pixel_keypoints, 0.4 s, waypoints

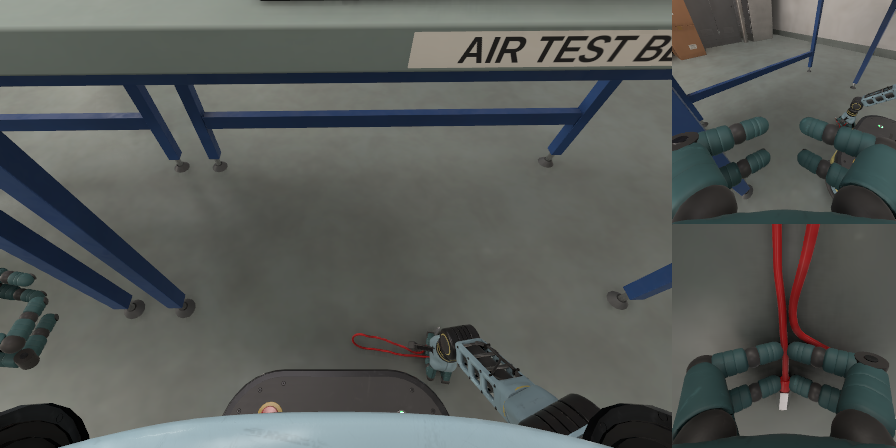R 269 376 870, 0 54 84, 16 -83 53, 2, tips 19 -8 107, 19 10 107, -19 12 107, -19 -10 107. L -362 89 404, 66 -38 65, 71 59 -38, 26, tips 19 21 109, 19 -21 109, -19 -21 109, -19 21 109. Base. Head 0 57. Camera 925, 0 -54 -84

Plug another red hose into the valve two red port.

R616685444598700456598691451t500509495i500488492m500488492r500512492 L108691502227622497212582501t500500500i500499500m500500500r500500500 B500500500 E499500
